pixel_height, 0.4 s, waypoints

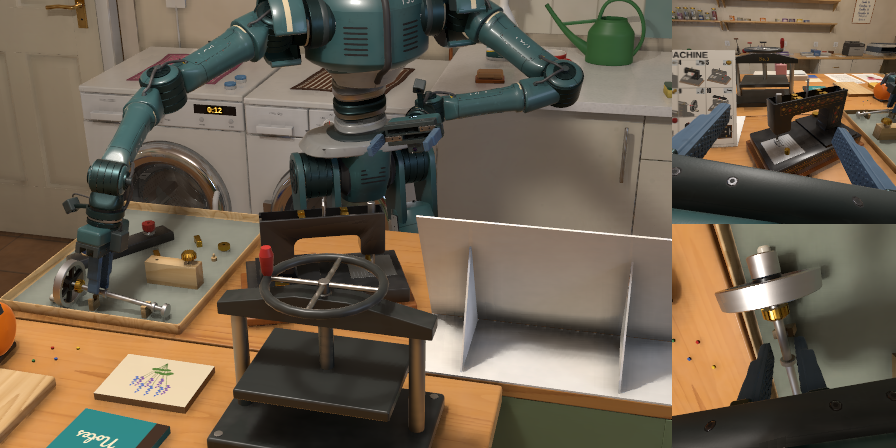R -467 834 1575, -19 97 -13, 29 18 94, 24. L 110 659 1799, -37 6 -93, -90 21 38, 110. Base. Camera 888, -1 42 91, 100 3 0

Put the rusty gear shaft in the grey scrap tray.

R099269083500500500500 L398146229500500500500 B500500500
